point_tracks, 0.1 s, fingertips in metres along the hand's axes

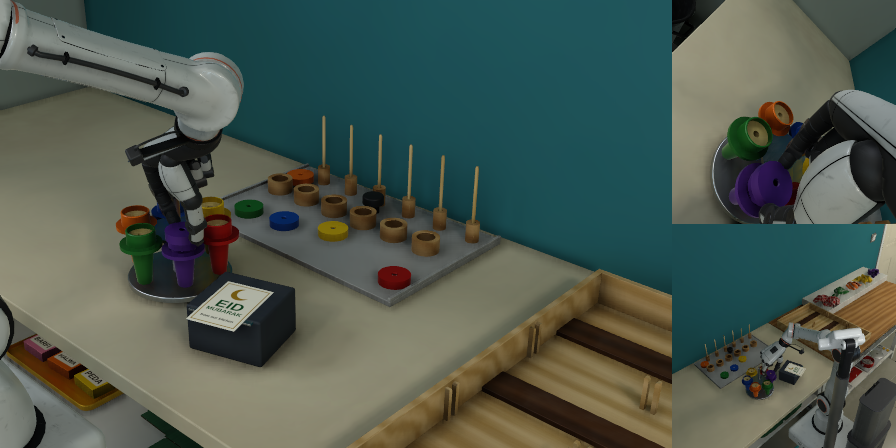R -233 1 1468, 11 84 54, -58 -38 72, 29, tips 20 32 176, 22 100 178, 9 64 89, -15 61 79, -31 60 73. Base. Camera 779, 0 -90 -44
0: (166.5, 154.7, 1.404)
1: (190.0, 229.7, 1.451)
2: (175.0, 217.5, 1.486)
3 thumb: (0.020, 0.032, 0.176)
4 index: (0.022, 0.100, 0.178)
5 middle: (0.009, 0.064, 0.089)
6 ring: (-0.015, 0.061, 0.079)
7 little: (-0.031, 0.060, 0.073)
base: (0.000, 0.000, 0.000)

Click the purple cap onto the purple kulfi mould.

0: (166.4, 154.6, 1.404)
1: (190.1, 229.7, 1.450)
2: (174.7, 217.2, 1.486)
4 index: (0.022, 0.102, 0.178)
6 ring: (-0.015, 0.062, 0.079)
7 little: (-0.031, 0.059, 0.073)
